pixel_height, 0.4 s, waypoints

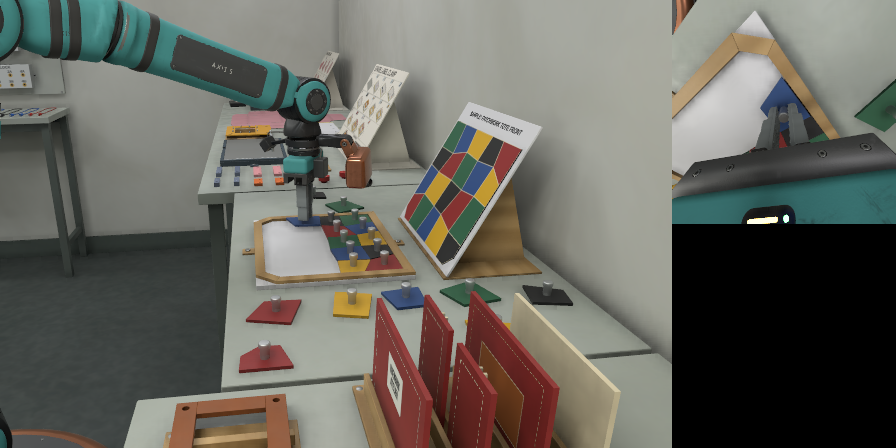R -65 352 1140, -1 100 0, 27 0 96, 13. Camera 383, 0 31 95, 100 1 0

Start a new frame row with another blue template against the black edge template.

R305213028500500500519
